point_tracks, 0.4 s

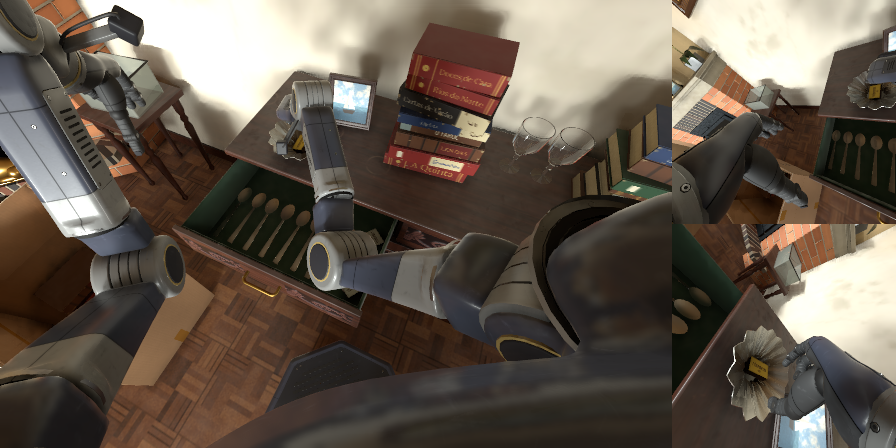R -88 -254 767, 27 11 96, -80 -52 29, 35, tips 14 13 124, 15 81 126, 7 44 69, -10 40 61, -22 40 54. L -327 -166 471, 0 50 87, 34 81 -47, 96, tips 15 12 123, 21 -106 124, 4 -106 125, -13 -107 122, -28 -104 102. Camera 792, 0 -50 -87
0: (282.0, 105.2, 0.652)
1: (310.0, 132.2, 0.759)
2: (294.2, 123.5, 0.775)
3: (0.014, 0.013, 0.124)
4: (0.015, 0.081, 0.126)
5: (0.007, 0.044, 0.069)
6: (-0.010, 0.040, 0.061)
7: (-0.022, 0.040, 0.054)
10: (78.9, 45.9, 0.367)
11: (136.0, 146.0, 0.444)
12: (134.8, 99.9, 0.498)
13: (0.015, 0.012, 0.123)
14: (0.021, -0.106, 0.124)
15: (0.004, -0.106, 0.125)
16: (-0.013, -0.107, 0.122)
17: (-0.028, -0.104, 0.102)

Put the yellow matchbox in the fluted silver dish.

0: (287.4, 103.3, 0.595)
1: (318.3, 133.7, 0.700)
2: (298.6, 123.0, 0.719)
3: (0.016, 0.007, 0.124)
4: (0.015, 0.086, 0.126)
5: (0.006, 0.044, 0.074)
6: (-0.010, 0.040, 0.064)
7: (-0.021, 0.040, 0.058)
10: (78.9, 45.9, 0.366)
11: (136.1, 146.0, 0.443)
12: (134.8, 99.8, 0.498)
